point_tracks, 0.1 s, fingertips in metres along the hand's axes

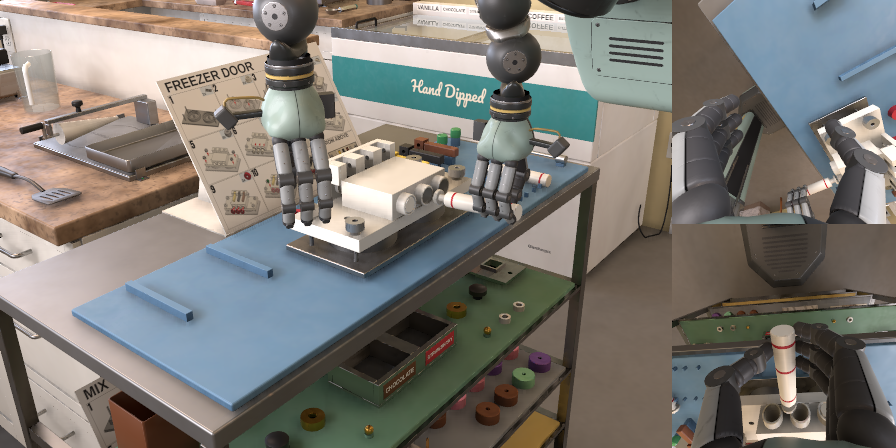R 262 -27 1147, 4 91 42, -66 34 -67, 21, tips 0 -20 144, 23 19 146, 0 19 146, -23 19 146. L -50 -38 961, 4 91 42, -24 -40 88, 98, tips 0 59 145, 23 -58 147, 0 -57 147, -23 -58 147. Base. Camera 566, -4 -91 -42
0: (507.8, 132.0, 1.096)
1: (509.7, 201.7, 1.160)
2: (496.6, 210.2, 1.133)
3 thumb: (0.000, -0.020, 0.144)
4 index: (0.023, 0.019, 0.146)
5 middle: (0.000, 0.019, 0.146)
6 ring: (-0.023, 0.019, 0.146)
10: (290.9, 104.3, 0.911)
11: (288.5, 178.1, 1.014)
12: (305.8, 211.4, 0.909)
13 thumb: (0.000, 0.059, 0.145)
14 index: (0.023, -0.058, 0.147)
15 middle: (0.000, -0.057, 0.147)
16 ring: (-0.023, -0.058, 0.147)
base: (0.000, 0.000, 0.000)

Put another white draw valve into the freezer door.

0: (503.9, 133.9, 1.086)
1: (503.5, 205.8, 1.145)
2: (494.9, 211.3, 1.127)
3 thumb: (0.000, -0.008, 0.140)
4 index: (0.023, 0.012, 0.144)
5 middle: (0.000, 0.010, 0.144)
6 ring: (-0.023, 0.011, 0.144)
10: (291.2, 104.5, 0.911)
11: (288.8, 178.2, 1.015)
12: (306.2, 211.6, 0.909)
15 middle: (0.000, -0.058, 0.147)
